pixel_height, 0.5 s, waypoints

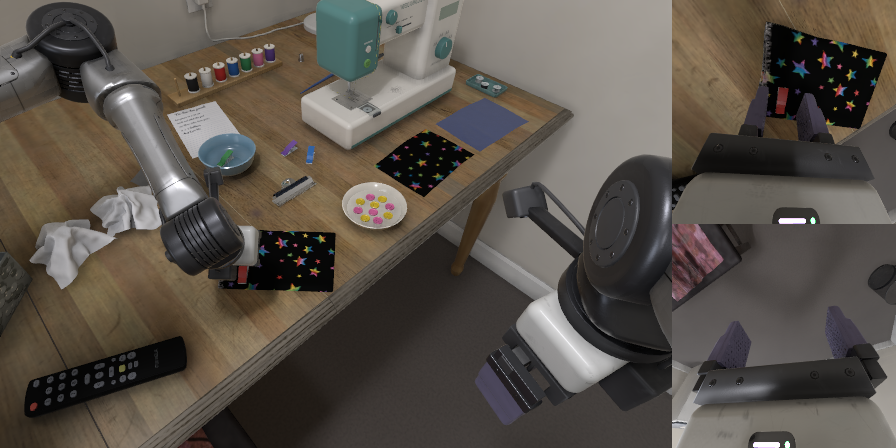R 178 322 136, 2 100 6, 90 -4 44, 94. L -152 526 409, 1 85 53, 100 0 -2, 38. Base. Camera 590, 1 74 67, 100 -2 0

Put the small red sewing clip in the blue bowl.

R548365269 L241260028500501500490 B500500500
